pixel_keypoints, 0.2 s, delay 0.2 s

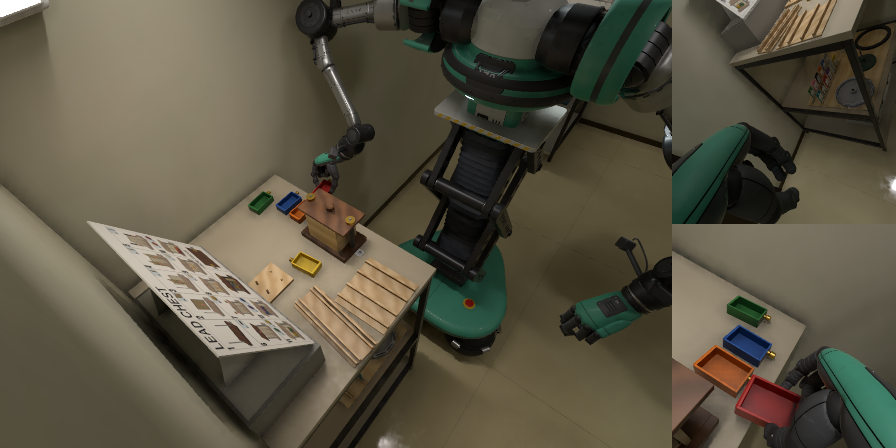R -35 -117 1151, -4 81 59, -82 -36 44, 24, tips 15 20 124, 15 73 126, 7 45 63, -10 43 56, -22 42 51. L 533 228 819, 9 63 77, 98 -20 5, 13, tips 15 -33 124, 24 -61 125, 7 -61 125, -10 -40 66, -21 -39 60. Base. Camera 1672, -9 -62 -78

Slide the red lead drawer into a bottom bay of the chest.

R502400483505455487496450481t502522495i502479495m500500500r500500500l501499501 L762614500t500500500i501499500m500500500r500500500l500500500 B500500500
